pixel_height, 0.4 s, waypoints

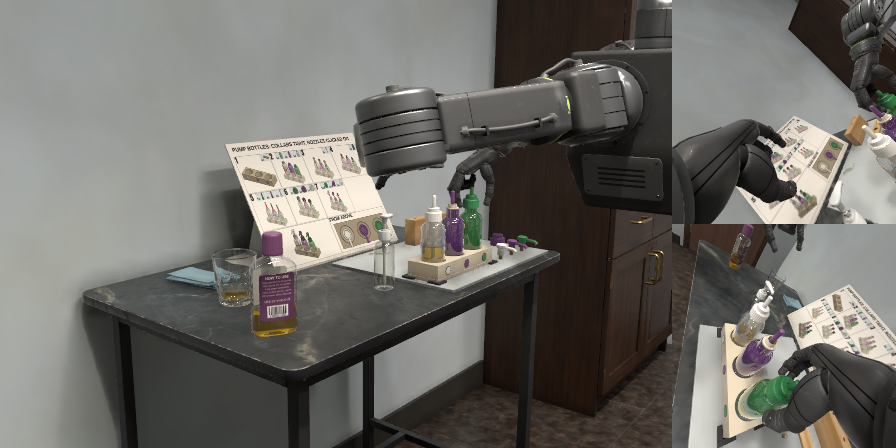R 289 253 1457, 4 100 1, -100 4 -4, 44, tips 13 11 104, 20 68 105, 5 67 105, -8 34 56, -18 32 50. L 82 174 1279, -7 77 64, 8 64 -76, 25, tips 6 -21 104, 17 -79 105, 5 -37 53, -9 -36 47, -17 -35 42. Base. Camera 397, 0 20 98, 100 1 0

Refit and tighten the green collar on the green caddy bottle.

R471199146498394502499t500500500i500500500m500500500r500500500l500500500 L380176222500500500501t500500500i500500500m500500500r501502500l500501501 B500500500
